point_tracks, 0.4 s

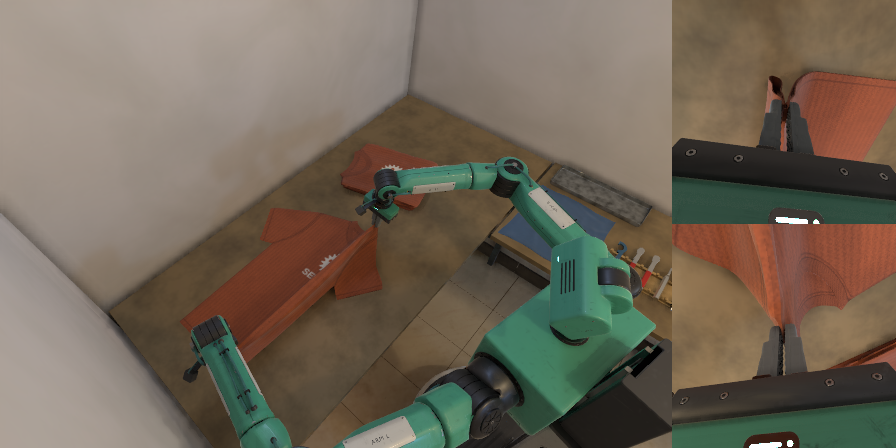R 137 -5 1400, -7 55 83, -73 -60 33, 4. L -299 370 1120, -6 55 83, -72 -60 34, 7. Base. Camera 1242, -3 -62 -78
0: (381.0, 200.6, 1.300)
1: (378.0, 223.7, 1.396)
2: (372.7, 219.5, 1.404)
10: (217.4, 345.6, 1.020)
11: (222.1, 355.5, 1.125)
12: (228.3, 362.6, 1.116)
base: (0.000, 0.000, 0.000)

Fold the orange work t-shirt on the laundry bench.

0: (374.2, 186.4, 1.281)
1: (369.6, 209.2, 1.381)
2: (364.8, 205.2, 1.387)
10: (205.0, 330.9, 1.001)
11: (208.9, 339.9, 1.107)
12: (215.4, 347.3, 1.099)
